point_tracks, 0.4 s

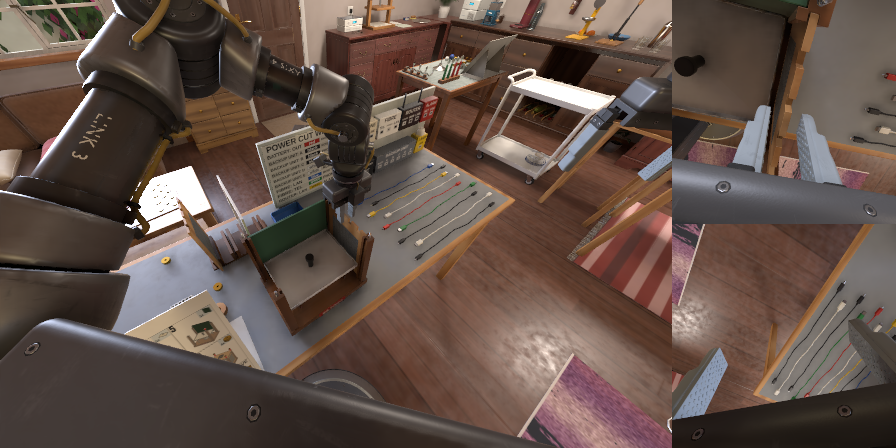R 450 -94 369, 0 64 77, -98 -16 13, 110. L 27 -24 599, 0 64 77, 81 -45 37, 25. Base. Head 12 50. Camera 1455, 0 -64 -77
0: (699.1, 84.6, 0.277)
1: (654.3, 171.0, 0.360)
2: (564.2, 161.1, 0.377)
10: (346.8, 178.3, 0.507)
11: (351.8, 210.3, 0.607)
12: (338.3, 217.7, 0.590)
base: (0.000, 0.000, 0.000)
head: (0.207, 0.874)

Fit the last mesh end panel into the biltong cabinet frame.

0: (699.5, 84.6, 0.276)
1: (654.6, 171.0, 0.360)
2: (564.4, 161.2, 0.377)
10: (334.4, 155.3, 0.483)
11: (341.8, 192.9, 0.583)
12: (327.1, 199.7, 0.567)
